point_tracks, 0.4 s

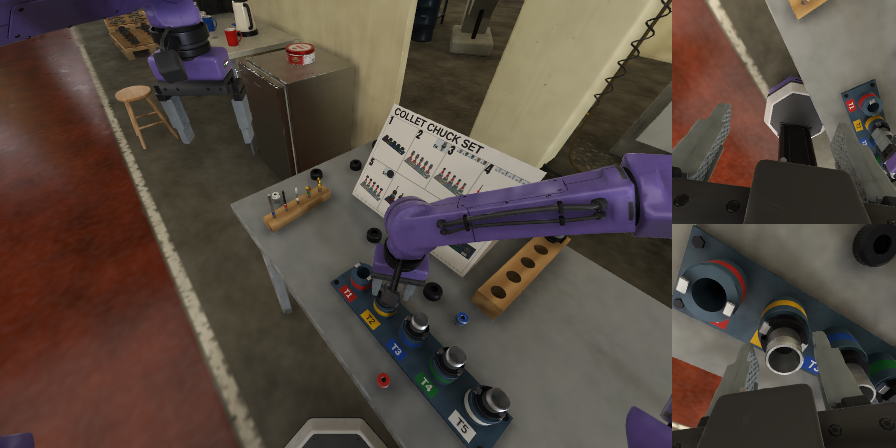R 115 138 563, 0 66 75, 98 15 -13, 52. L -203 -155 458, 0 66 75, 100 -1 0, 94. Base. Head 0 49. Camera 1474, 0 -66 -75
0: (400.6, 256.7, 0.473)
1: (372.8, 285.5, 0.568)
2: (407.0, 291.8, 0.559)
10: (187.2, 52.6, 0.369)
11: (249.6, 132.2, 0.458)
12: (183.1, 132.6, 0.458)
base: (0.000, 0.000, 0.000)
head: (-0.001, 0.849)

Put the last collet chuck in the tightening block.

0: (418.2, 236.4, 0.431)
1: (385.6, 272.3, 0.525)
2: (423.0, 277.7, 0.517)
10: (187.3, 52.6, 0.369)
11: (249.7, 132.2, 0.458)
12: (183.2, 132.6, 0.458)
